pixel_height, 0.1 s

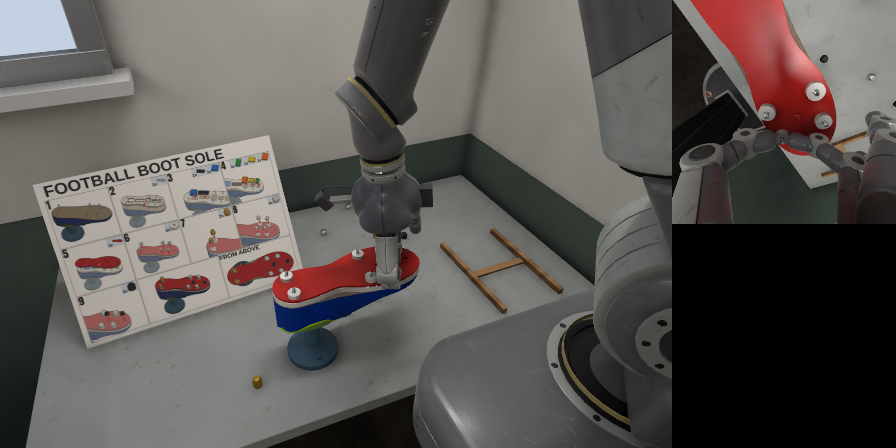R 83 486 542, 13 99 -2, 17 0 99, 12, tips 0 -21 158, 30 110 168, 0 15 160, -30 110 168. Base. Camera 656, -1 59 81, 100 2 0

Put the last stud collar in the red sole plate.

R393268169500500500506t500496500i500500500m500504500r500500500 B500500500
